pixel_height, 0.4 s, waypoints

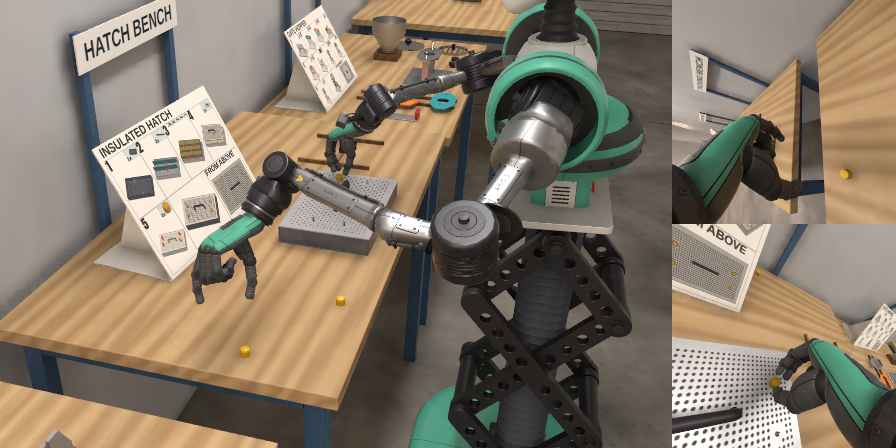R 22 756 1663, -1 100 0, -70 0 72, 16, tips 15 31 124, 23 63 125, 7 62 125, -10 40 66, -21 39 60. L -174 692 1021, 4 93 -37, 96 7 28, 44, tips 15 -6 124, 15 -87 126, 6 -44 74, -10 -40 66, -21 -39 59. Base. Camera 831, 1 48 88, 100 -1 0

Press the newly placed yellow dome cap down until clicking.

R340170068500499500491t500504500i500494500m500495500r500500500l500500500 L224292139500500500499t500501500i500500500m500500500r500500500l500500500 B500500500
